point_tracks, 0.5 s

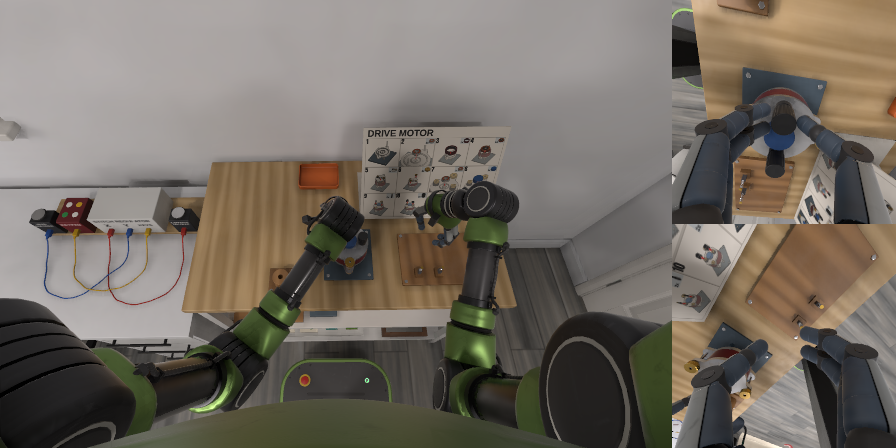R 245 21 836, 0 46 89, 72 62 -33, 35, tips 0 -27 146, 12 26 147, -12 26 147. L -1 33 895, -2 46 89, -8 -88 46, 28, tips 0 23 145, 12 -23 147, -12 -22 147. Base. Head 0 62. Camera 1803, 0 -47 -88
0: (443.1, 207.8, 0.730)
1: (421.0, 224.6, 0.845)
2: (438.2, 237.9, 0.827)
3: (0.000, -0.027, 0.146)
4: (0.012, 0.026, 0.147)
5: (-0.012, 0.026, 0.147)
10: (335.9, 213.6, 0.789)
11: (334.1, 227.0, 0.906)
12: (335.5, 242.6, 0.884)
13: (0.000, 0.023, 0.145)
14: (0.012, -0.023, 0.147)
15: (-0.012, -0.022, 0.147)
base: (0.000, 0.000, 0.000)
head: (-0.001, 1.082)

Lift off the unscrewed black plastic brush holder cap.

0: (443.2, 207.7, 0.730)
1: (420.9, 224.6, 0.845)
2: (438.3, 238.0, 0.827)
10: (335.7, 213.7, 0.789)
11: (334.3, 228.6, 0.904)
12: (335.3, 240.9, 0.887)
13: (0.000, 0.018, 0.145)
14: (0.012, -0.017, 0.146)
15: (-0.012, -0.017, 0.147)
